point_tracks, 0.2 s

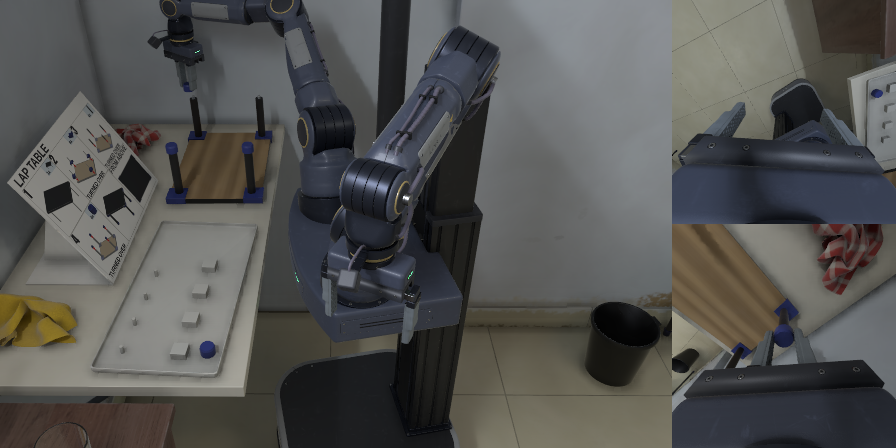R -418 -395 1782, 0 81 59, -81 -35 47, 29. L 47 138 914, 0 81 59, -89 -27 36, 110. Base. Camera 918, 0 -81 -59
0: (181.0, 41.4, 1.711)
1: (193.1, 85.1, 1.771)
2: (181.0, 80.9, 1.794)
10: (370.6, 253.6, 0.843)
11: (327.6, 304.2, 0.937)
12: (409.6, 333.3, 0.890)
base: (0.000, 0.000, 0.000)

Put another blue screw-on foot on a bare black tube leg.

0: (183.5, 42.4, 1.719)
1: (191.9, 84.6, 1.785)
2: (186.9, 82.9, 1.794)
10: (370.5, 253.7, 0.843)
11: (327.6, 304.2, 0.937)
12: (409.5, 333.3, 0.890)
